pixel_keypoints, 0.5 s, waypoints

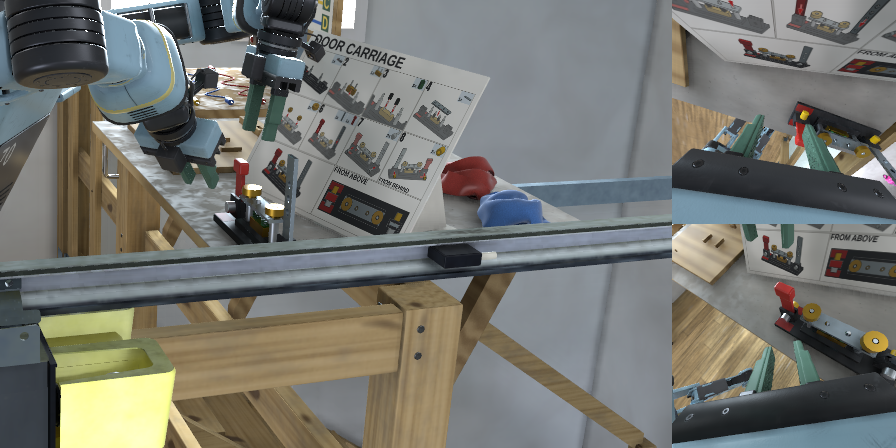R -197 -69 1627, 19 52 83, 93 18 -32, 28. L -121 -151 1765, -23 95 23, 52 32 -79, 54. Base. Camera 555, 8 -95 -31

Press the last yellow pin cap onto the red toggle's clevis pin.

R346319472338396474397411467 L419213531426333528391313535 B500500500
